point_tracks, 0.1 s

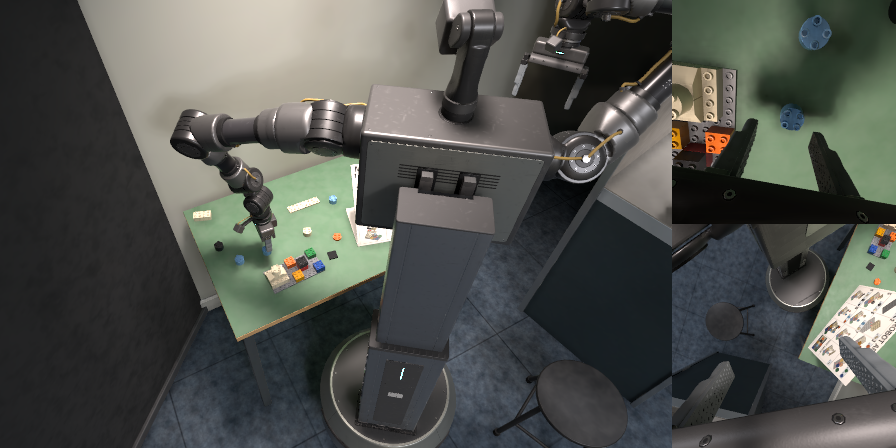R 485 -300 1052, -11 78 61, -89 -35 29, 110. L -241 61 1538, -1 65 76, -42 -69 59, 54. Base. Camera 2022, 1 -65 -76
0: (562.2, 43.0, 0.979)
1: (569.6, 102.9, 1.033)
2: (513.0, 88.2, 1.071)
10: (260.8, 217.8, 1.447)
11: (261.4, 233.2, 1.560)
12: (268.5, 248.6, 1.517)
base: (0.000, 0.000, 0.000)

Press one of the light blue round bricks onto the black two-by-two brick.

0: (562.3, 43.0, 0.979)
1: (569.7, 103.0, 1.033)
2: (513.1, 88.3, 1.071)
10: (260.4, 217.8, 1.464)
11: (261.0, 233.0, 1.577)
12: (267.8, 248.3, 1.533)
